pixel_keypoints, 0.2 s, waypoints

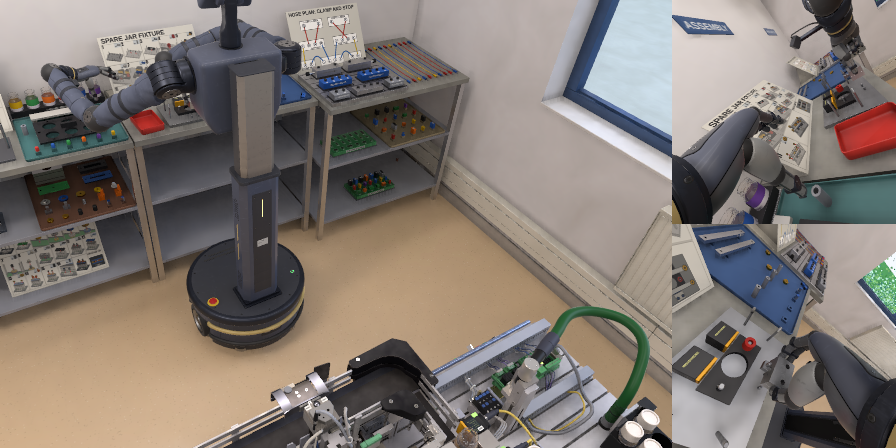R -598 -525 2289, -8 75 65, 85 -29 44, 42, tips 15 19 124, 24 76 125, 6 76 125, -10 43 56, -22 42 51. L -939 -555 2217, 26 42 87, -60 78 -20, 96, tips 15 12 123, 21 -106 124, 4 -106 125, -13 -107 122, -28 -104 102. Base. Camera 1247, 8 -75 -65

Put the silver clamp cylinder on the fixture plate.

R356282507353323508364320506t502526493i499486497m500487496r500500500l501499501 L251266500261311500280280500 B500500500
